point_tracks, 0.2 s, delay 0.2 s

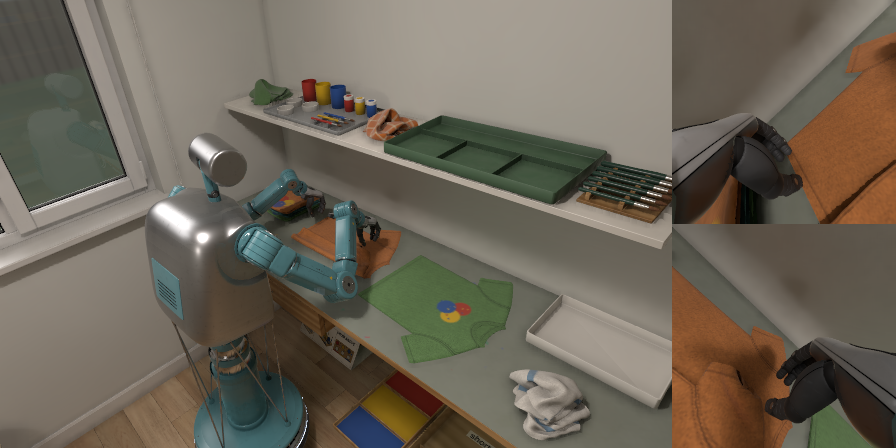R 126 63 1774, 13 82 55, 72 -46 51, 32, tips 15 23 125, 21 70 125, 4 71 125. L -84 -51 2001, 8 85 52, -73 41 -55, 31, tips 15 -24 124, 21 -70 125, 4 -70 125. Base. Camera 1875, -9 -85 -52
0: (364.5, 213.3, 1.708)
1: (362.7, 242.4, 1.761)
2: (372.0, 236.0, 1.788)
3: (0.015, 0.023, 0.125)
4: (0.021, 0.070, 0.125)
5: (0.004, 0.071, 0.125)
10: (312.7, 186.8, 1.938)
11: (311.3, 213.6, 1.987)
12: (320.1, 208.9, 2.015)
13: (0.015, -0.024, 0.124)
14: (0.021, -0.070, 0.125)
15: (0.004, -0.070, 0.125)
base: (0.000, 0.000, 0.000)

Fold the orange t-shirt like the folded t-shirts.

0: (364.5, 215.4, 1.713)
1: (362.9, 244.4, 1.766)
2: (372.1, 237.9, 1.792)
4: (0.021, 0.071, 0.125)
10: (312.9, 188.6, 1.942)
11: (311.5, 215.2, 1.991)
12: (320.3, 210.5, 2.019)
15: (0.004, -0.071, 0.125)
